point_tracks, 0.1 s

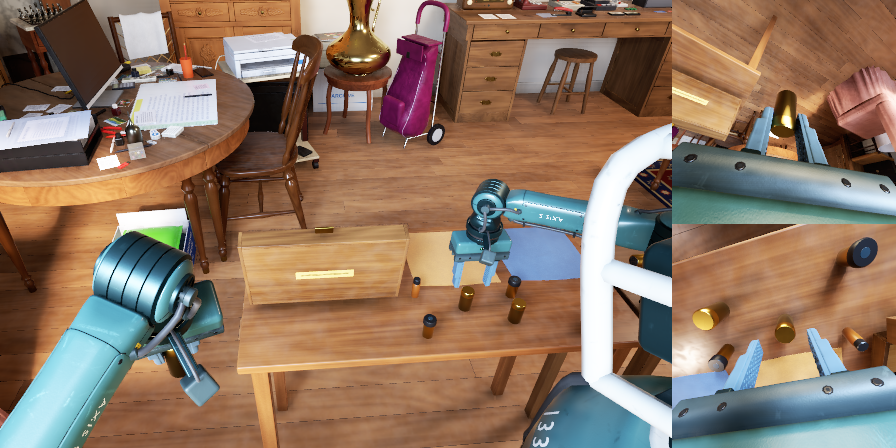R 293 121 995, 0 81 59, -100 4 -6, 56. L -193 149 552, -18 51 84, -91 24 -34, 28. Base. Camera 1529, 0 -81 -59
0: (481.1, 234.8, 0.924)
1: (488.0, 278.0, 0.997)
2: (453.3, 279.8, 0.992)
10: (159.9, 313.0, 0.451)
11: (153.1, 353.9, 0.544)
12: (194.4, 340.6, 0.560)
base: (0.000, 0.000, 0.000)

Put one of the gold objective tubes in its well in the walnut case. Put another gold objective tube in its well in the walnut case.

0: (481.0, 235.2, 0.925)
1: (487.9, 278.3, 0.998)
2: (453.2, 280.1, 0.993)
10: (160.3, 313.1, 0.450)
11: (157.8, 352.6, 0.545)
12: (190.7, 342.1, 0.558)
